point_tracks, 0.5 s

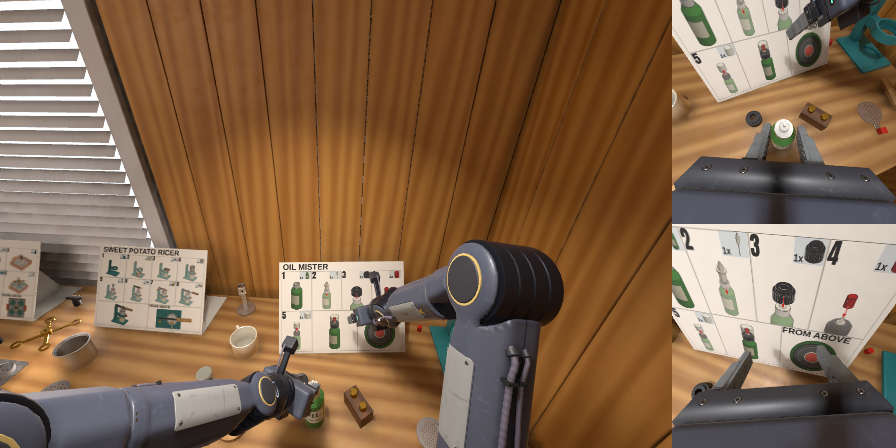R 92 279 784, -17 41 90, 96 -14 24, 92. L -67 370 597, 32 40 86, 88 22 -43, 36. Base. Camera 778, 0 -89 -46
0: (377.7, 310.8, 0.677)
1: (347.8, 319.4, 0.771)
2: (382.1, 310.8, 0.798)
10: (279.8, 390.9, 0.494)
11: (316.1, 388.8, 0.585)
12: (296.1, 377.0, 0.609)
base: (0.000, 0.000, 0.000)

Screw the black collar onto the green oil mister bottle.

0: (341.5, 320.4, 0.680)
1: (322.2, 342.6, 0.751)
2: (347.9, 331.2, 0.783)
10: (251.5, 418.2, 0.472)
11: (299.9, 401.3, 0.564)
12: (280.7, 387.6, 0.590)
